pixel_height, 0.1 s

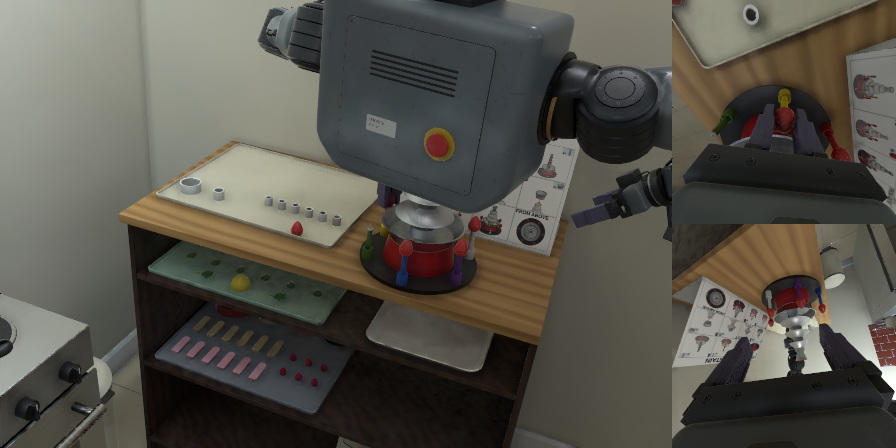R 542 591 1178, -58 64 50, -65 0 -76, 94. L 183 751 1483, 0 100 0, 81 0 59, 29. Base. Camera 861, 4 49 87, 100 -7 0

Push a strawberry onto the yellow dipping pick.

L388200106500500500494 B500500500
